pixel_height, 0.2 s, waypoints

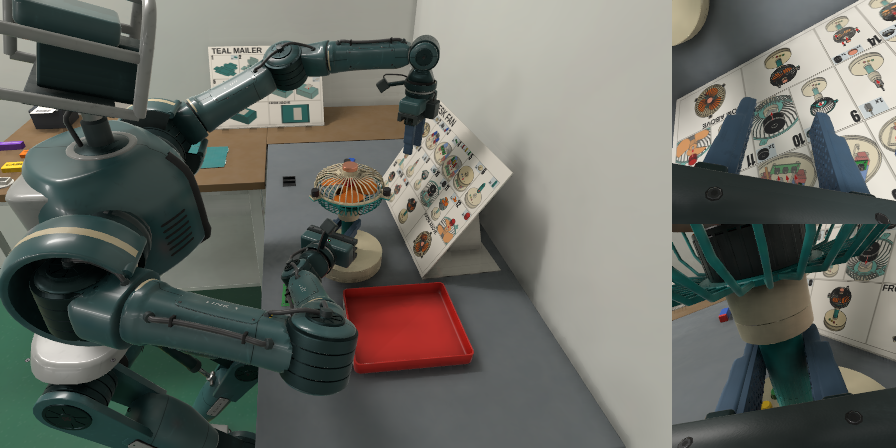R 34 563 776, 46 0 89, 89 0 -46, 29. L 186 443 924, 0 100 0, 52 0 85, 43. Base. Camera 673, 1 59 81, 100 -1 0

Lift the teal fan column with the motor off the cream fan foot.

R348219116500500500471 L412144231 B500500500
